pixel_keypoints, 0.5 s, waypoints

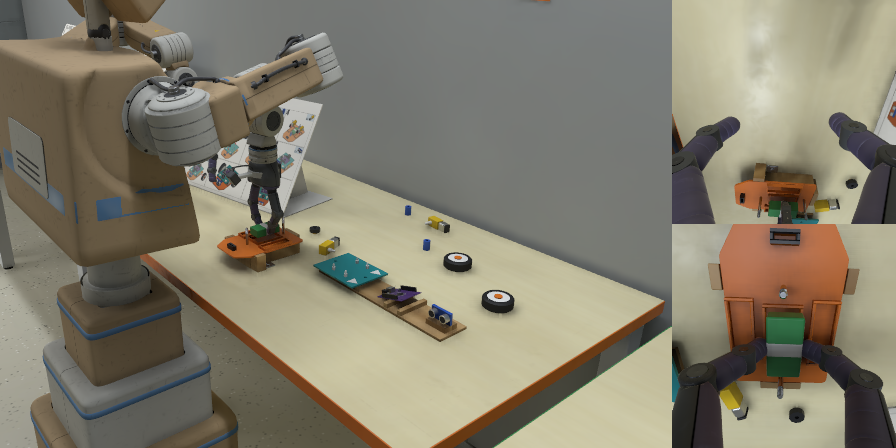R -154 3 1415, -1 92 38, -62 -30 72, 25, tips 0 -21 146, 0 21 146. L -335 -102 1561, 9 95 29, 66 -28 70, 79, tips 0 48 146, 0 -47 146. Base. Camera 613, 1 -92 -38

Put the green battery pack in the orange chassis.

R428422500434503504426497496t500515494i500478491 L352361500377427501342442498t500500500i500499500 B501500501
